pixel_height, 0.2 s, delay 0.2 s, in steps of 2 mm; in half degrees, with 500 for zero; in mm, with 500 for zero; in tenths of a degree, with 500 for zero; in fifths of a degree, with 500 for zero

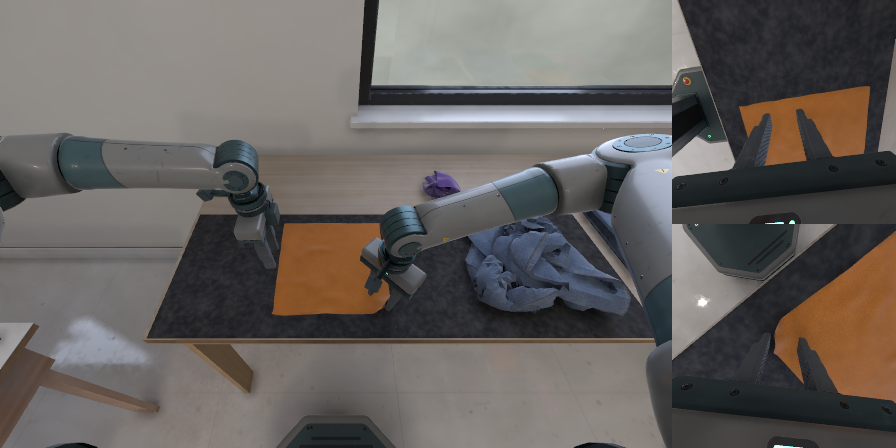R 111 628 310, -2 100 2, -71 -3 71, 44. L -154 550 381, 5 100 0, -1 0 100, 40. Base. Head 0 49. Camera 661, 0 75 66, 100 0 0

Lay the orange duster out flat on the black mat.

R373294008500500500500 L270254055
